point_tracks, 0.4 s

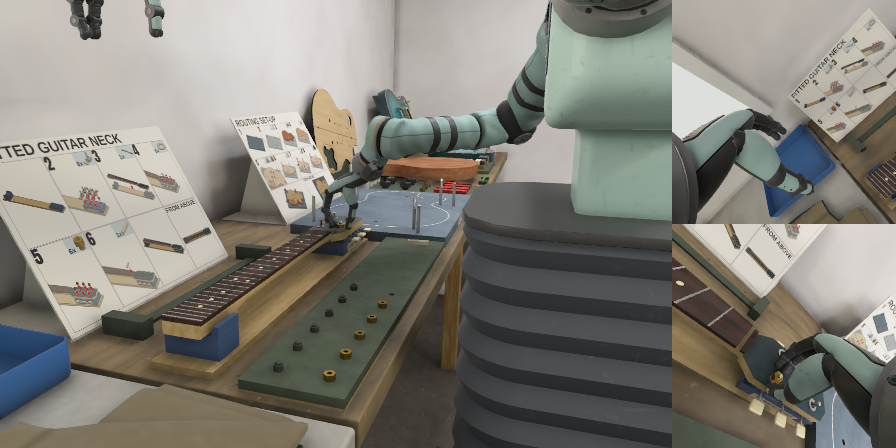R 9 -2 1151, 1 97 25, -87 -12 48, 22, tips 13 22 105, 20 57 105, 6 56 105. L -226 -209 599, 0 97 24, 94 8 -32, 70, tips 12 2 105, 18 -80 105, 3 -81 105. Base. Camera 329, 0 -97 -24
0: (339.3, 163.5, 1.121)
1: (348.6, 223.3, 1.141)
2: (330.9, 220.9, 1.161)
3: (0.013, 0.022, 0.105)
4: (0.020, 0.057, 0.105)
5: (0.006, 0.056, 0.105)
10: (111.1, -99.1, 0.570)
11: (157.1, 25.0, 0.584)
12: (87.6, 27.5, 0.613)
13: (0.012, 0.002, 0.105)
14: (0.018, -0.080, 0.105)
15: (0.003, -0.081, 0.105)
base: (0.000, 0.000, 0.000)

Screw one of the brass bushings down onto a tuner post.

0: (340.1, 163.6, 1.123)
1: (350.0, 221.5, 1.157)
2: (330.4, 223.1, 1.145)
4: (0.020, 0.056, 0.106)
10: (111.0, -99.1, 0.570)
11: (157.0, 25.0, 0.584)
12: (87.6, 27.5, 0.613)
14: (0.017, -0.080, 0.105)
